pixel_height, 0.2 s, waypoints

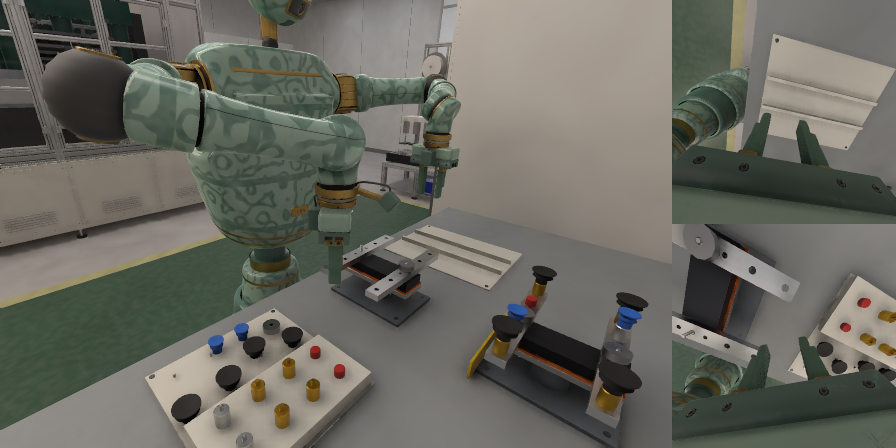R 5 284 486, 1 100 0, -7 0 -100, 41. L 256 243 831, 0 100 0, 73 0 -69, 37. Base. Camera 393, 1 38 92, 100 -2 0

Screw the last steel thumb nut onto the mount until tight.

R321274101500447500500 L429191151499500500500 B500500500
